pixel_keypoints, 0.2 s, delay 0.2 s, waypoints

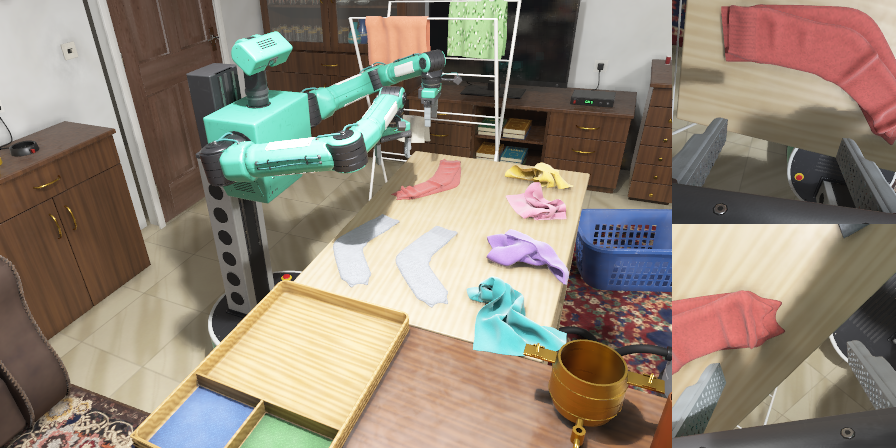R 195 -227 1806, 7 86 51, -91 26 -31, 100. L 350 -389 1950, 7 86 51, -38 49 -78, 90. Base. Camera 1668, -7 -86 -51

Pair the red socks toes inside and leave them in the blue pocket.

R554348498570392498539403498 L593291496589346496596331496 B501500500
